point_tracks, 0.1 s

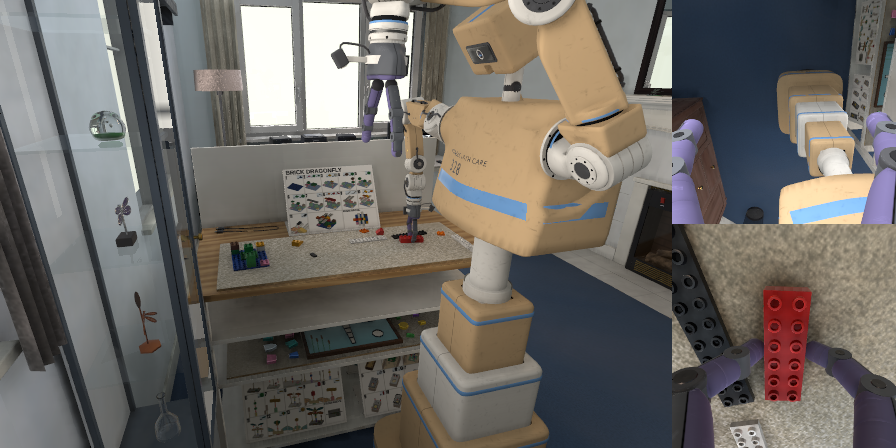R 313 55 1582, 1 94 35, 7 35 -93, 30, tips 0 -23 146, 0 24 146. L 74 -140 641, -4 94 34, -24 -34 91, 126, tips 0 75 146, 0 -74 147. Base. Camera 641, -1 -94 -35
0: (412.4, 208.8, 1.539)
1: (409.0, 233.9, 1.605)
2: (412.0, 238.5, 1.559)
3: (0.000, -0.023, 0.146)
4: (0.000, 0.024, 0.146)
10: (384.9, 62.3, 0.600)
11: (365.6, 134.0, 0.707)
12: (395.7, 146.5, 0.574)
13: (0.000, 0.075, 0.146)
14: (0.000, -0.074, 0.147)
base: (0.000, 0.000, 0.000)

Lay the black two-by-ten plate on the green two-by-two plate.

0: (412.4, 208.7, 1.539)
1: (409.5, 234.7, 1.597)
2: (411.5, 237.7, 1.567)
3: (0.000, -0.016, 0.146)
4: (0.000, 0.016, 0.146)
